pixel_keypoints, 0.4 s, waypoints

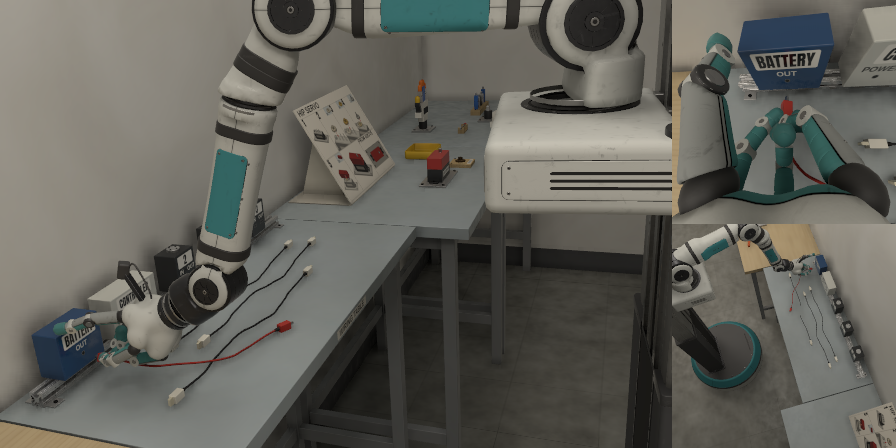R -364 210 1160, -76 49 42, 65 54 54, 70, tips 0 -91 147, -13 4 123, 10 13 148, 12 -17 93, -6 -5 146. Base. Camera 610, -7 -94 -33

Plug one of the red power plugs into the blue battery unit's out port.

R316639507248673508286702502i498501498m490490493r500500500l509506494
